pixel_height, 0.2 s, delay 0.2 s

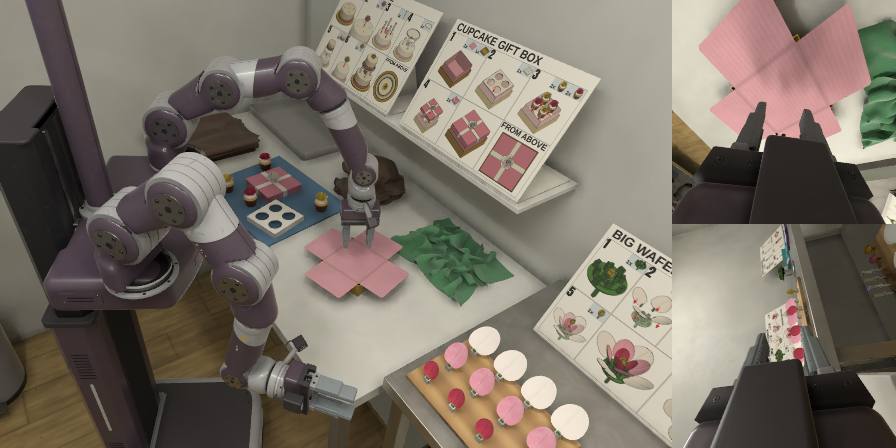R 67 864 544, 95 0 -32, 0 100 0, 47. L 100 875 1024, 0 100 0, 100 0 7, 50. Base. Camera 983, 3 62 78, 100 -5 0

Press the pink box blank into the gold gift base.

R347402119 L355248081500500500500 B500500500
